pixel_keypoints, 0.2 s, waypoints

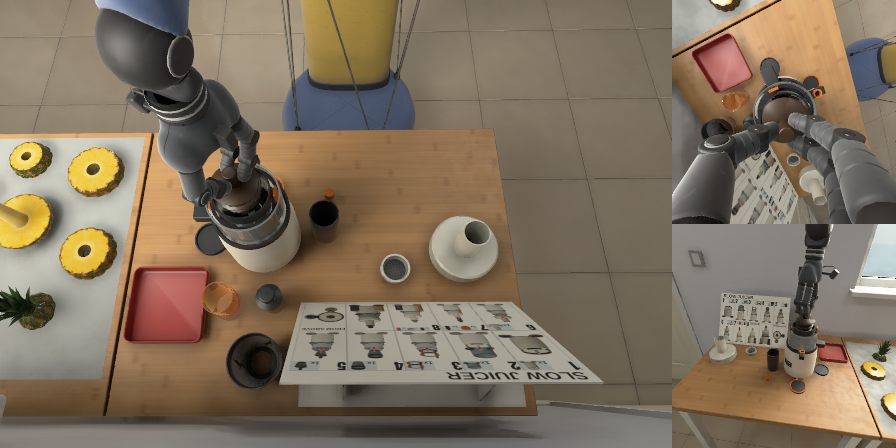R -156 -70 614, 3 32 95, 46 -84 28, 9, tips 0 -17 176, 15 15 178, -15 15 178. Base. Camera 855, -2 -35 -94

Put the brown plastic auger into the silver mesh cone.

R372372539393445532399429529t500512495i500489496m500491496 B500500500
